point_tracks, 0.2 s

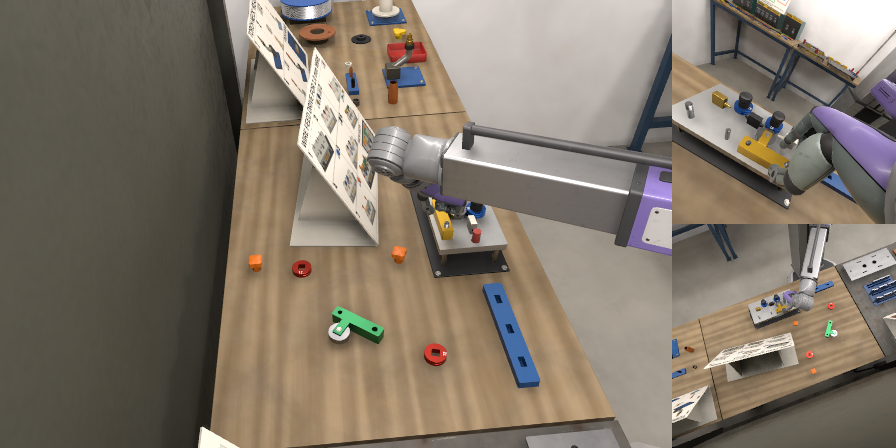R 210 -32 1094, 5 57 82, 99 -13 3, 12, tips 16 26 122, 16 69 123, 6 36 87, -8 31 78, -19 32 70. Base. Camera 834, -5 -74 -67
0: (448.0, 167.0, 0.996)
1: (433.2, 207.8, 1.093)
2: (448.9, 205.7, 1.094)
3: (0.016, 0.026, 0.122)
4: (0.016, 0.069, 0.123)
5: (0.006, 0.036, 0.087)
6: (-0.008, 0.031, 0.078)
7: (-0.019, 0.032, 0.070)
base: (0.000, 0.000, 0.000)

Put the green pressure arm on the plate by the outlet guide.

0: (440.1, 170.3, 0.975)
1: (426.2, 213.9, 1.069)
2: (441.2, 210.5, 1.072)
3: (0.015, 0.027, 0.122)
5: (0.006, 0.036, 0.086)
7: (-0.018, 0.033, 0.071)
